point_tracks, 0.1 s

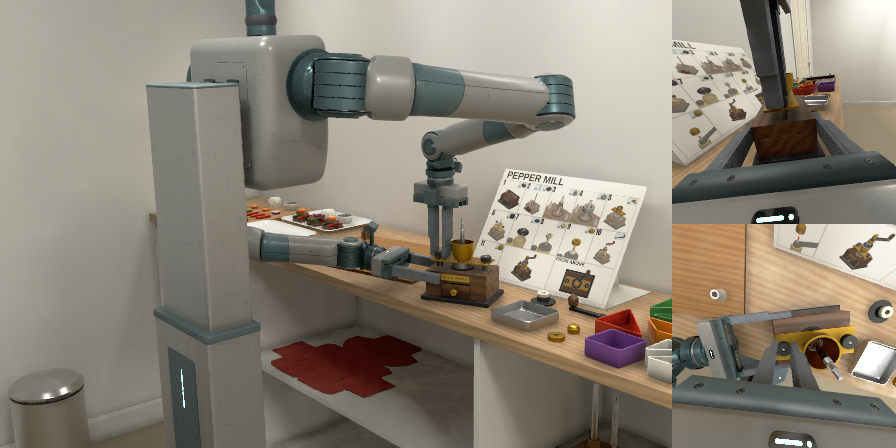R 254 65 1929, 3 97 23, 72 13 -68, 23. L 262 118 1935, 88 16 -46, -48 21 -85, 100. Base. Camera 607, -3 -97 -22
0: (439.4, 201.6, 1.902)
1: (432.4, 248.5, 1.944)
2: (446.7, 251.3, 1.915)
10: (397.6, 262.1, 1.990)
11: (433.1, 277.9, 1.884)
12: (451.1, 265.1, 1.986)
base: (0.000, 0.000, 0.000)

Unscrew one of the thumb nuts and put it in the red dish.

0: (439.5, 201.3, 1.899)
1: (433.6, 249.8, 1.927)
2: (446.0, 249.7, 1.924)
10: (397.5, 262.1, 1.990)
11: (434.2, 277.3, 1.889)
12: (450.3, 265.4, 1.984)
